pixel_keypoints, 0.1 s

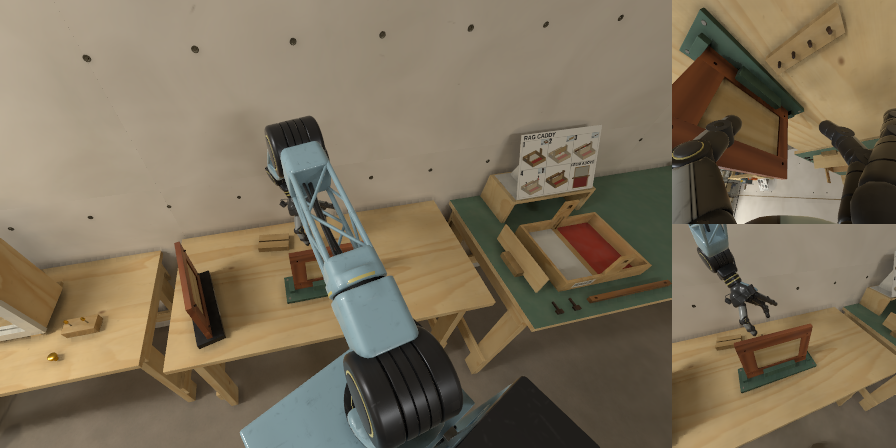R -83 18 1279, 43 76 49, 47 -65 59, 107, tips 0 -70 176, 30 125 157, 0 60 178, -30 124 157. Camera 1179, 0 -67 -74

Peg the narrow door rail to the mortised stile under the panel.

R466479512473526517486499508t500509500i500500500m500489500r500500501
